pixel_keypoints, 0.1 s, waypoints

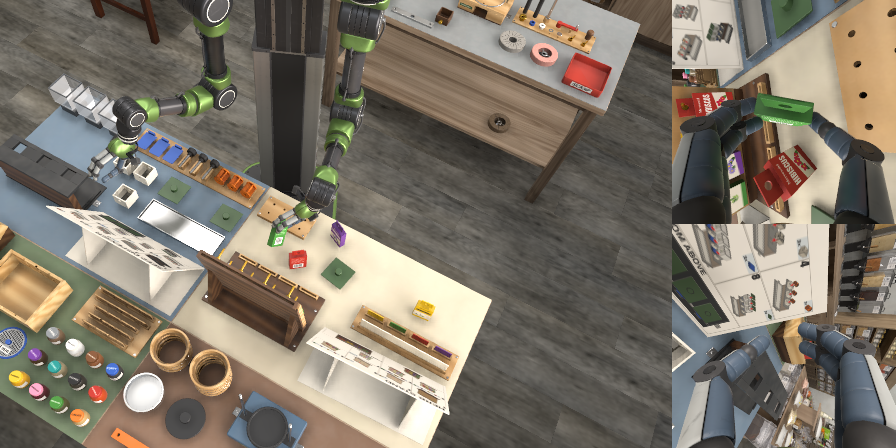R -727 -146 1793, -63 77 9, -28 -12 -95, 32, tips 0 -25 145, 12 23 146, -12 24 147. L -175 7 1928, -73 50 46, 49 -10 87, 50, tips 0 34 145, 12 -35 147, -12 -31 146. Base. Camera 2602, 8 -49 -87

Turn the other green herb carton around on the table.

R288383500272431503259425498t500500501i500500500m500500500 L463486487447509492434506502t500490498i500512498m500506499 B500499500
